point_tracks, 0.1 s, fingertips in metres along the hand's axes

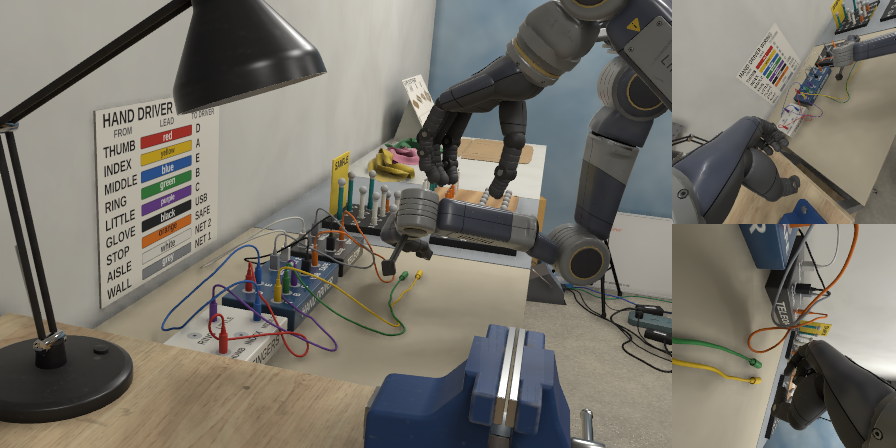R 160 57 1428, 53 45 72, -70 -24 67, 9, tips 18 30 106, 18 64 108, 6 44 74, -10 40 66, -22 40 59. L 149 -49 780, -11 96 26, 70 26 -67, 47, tips 15 -16 124, 21 -78 125, 4 -78 126, -12 -78 122, -27 -80 110. Base. Camera 500, 6 -96 -28
0: (386.6, 224.8, 1.342)
1: (421.0, 253.8, 1.418)
2: (409.7, 249.9, 1.438)
3 thumb: (0.018, 0.030, 0.106)
4 index: (0.018, 0.064, 0.108)
5 middle: (0.006, 0.044, 0.074)
6 ring: (-0.010, 0.040, 0.066)
7 little: (-0.022, 0.040, 0.059)
10: (490.0, 66.0, 0.749)
11: (497.3, 184.9, 0.757)
12: (446.7, 171.3, 0.802)
13 thumb: (0.015, -0.016, 0.124)
14 index: (0.021, -0.078, 0.125)
15 middle: (0.004, -0.078, 0.126)
16 ring: (-0.012, -0.078, 0.122)
17 little: (-0.027, -0.080, 0.110)
base: (0.000, 0.000, 0.000)

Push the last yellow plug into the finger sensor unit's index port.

0: (387.3, 227.8, 1.344)
1: (421.6, 256.5, 1.420)
2: (410.2, 252.5, 1.440)
3 thumb: (0.017, 0.030, 0.106)
4 index: (0.018, 0.064, 0.107)
5 middle: (0.006, 0.043, 0.074)
7 little: (-0.021, 0.040, 0.059)
10: (490.4, 66.0, 0.749)
11: (497.8, 184.9, 0.757)
12: (447.0, 171.4, 0.802)
16 ring: (-0.013, -0.078, 0.122)
17 little: (-0.027, -0.080, 0.109)
